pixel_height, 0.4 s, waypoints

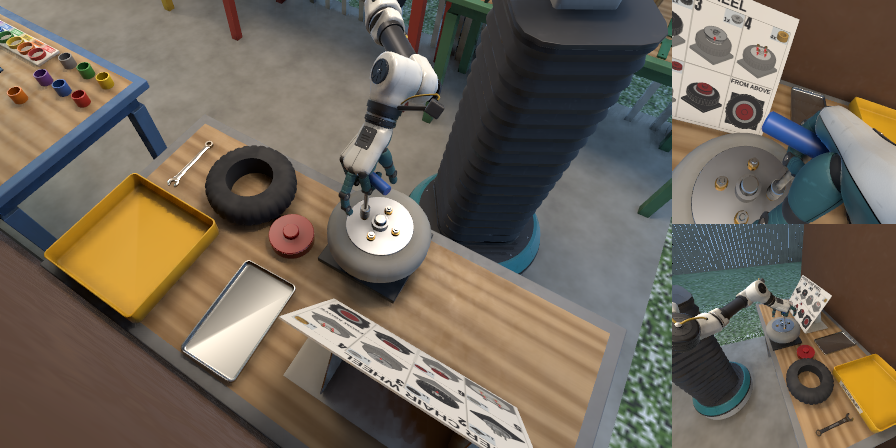R 67 679 471, 16 95 -25, -70 -7 -71, 67, tips 15 -12 123, 21 34 76, 4 106 125, -10 38 59, -23 39 57. Base. Camera 887, -1 86 51, 100 1 0

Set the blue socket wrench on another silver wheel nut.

R372190221499505500499t500500500i500499499m500500500r500499500l504498494 B500500500
